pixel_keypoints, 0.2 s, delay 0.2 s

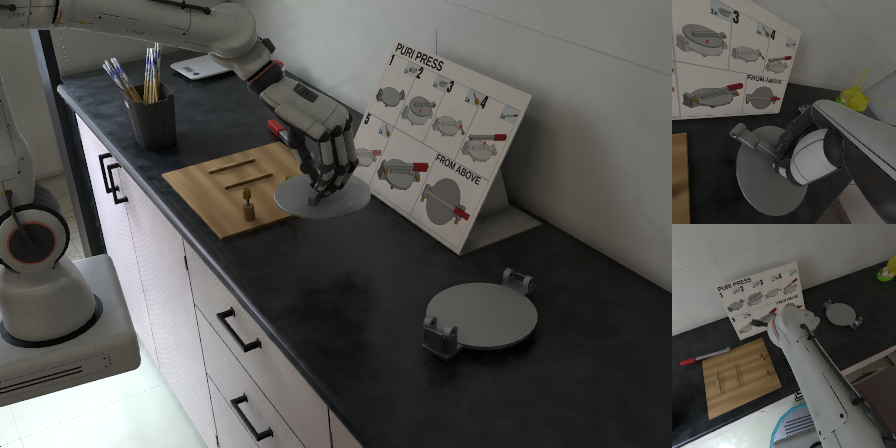R -21 -80 1482, 6 86 50, 96 9 -27, 8, tips 22 51 176, 30 81 178, 5 80 178, -17 79 173, -39 79 155. Base. Camera 798, -6 -87 -49

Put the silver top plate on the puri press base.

R519359452518457454530459453t499523491i499484494m500494497r500497499l500500500
